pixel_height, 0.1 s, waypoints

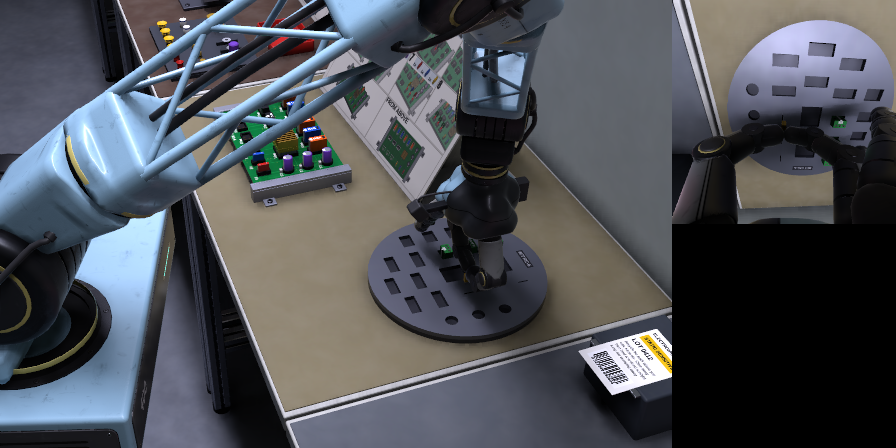R 187 868 991, -1 100 3, -29 -3 96, 0, tips 0 -12 158, 30 115 165, 0 10 160, -30 112 167. Camera 919, 0 62 79, 100 0 0

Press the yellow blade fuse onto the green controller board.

R470268059500500500501t500503498i500492505m500494497r500492505
